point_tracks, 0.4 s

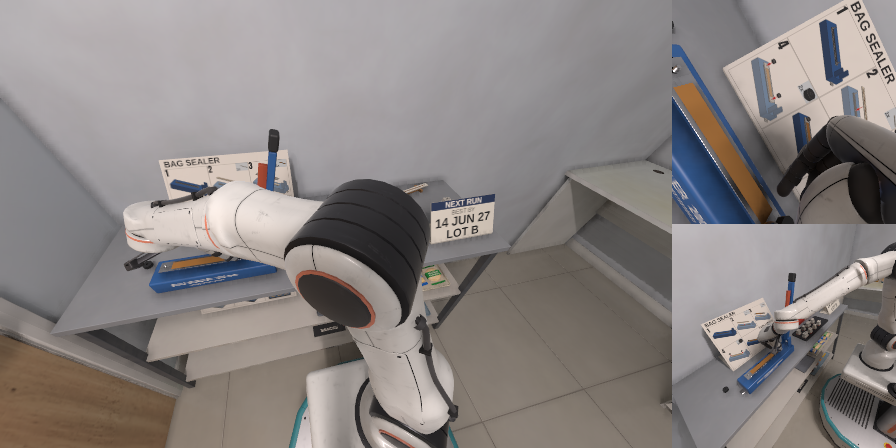R -321 78 692, 31 58 75, -41 -63 66, 17, tips 22 39 176, 22 94 178, 9 61 105, -14 57 94, -31 56 84. Base. Camera 1426, 0 -72 -69
0: (201.5, 226.4, 0.601)
1: (231.8, 252.8, 0.679)
2: (230.5, 244.2, 0.704)
3: (0.022, 0.039, 0.176)
4: (0.022, 0.094, 0.178)
5: (0.009, 0.061, 0.105)
6: (-0.014, 0.057, 0.094)
7: (-0.031, 0.056, 0.084)
base: (0.000, 0.000, 0.000)

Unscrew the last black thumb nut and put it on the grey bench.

0: (210.0, 225.9, 0.599)
1: (239.2, 252.5, 0.677)
2: (237.6, 243.9, 0.702)
3: (0.020, 0.039, 0.177)
4: (0.021, 0.094, 0.178)
6: (-0.014, 0.057, 0.093)
7: (-0.030, 0.056, 0.084)
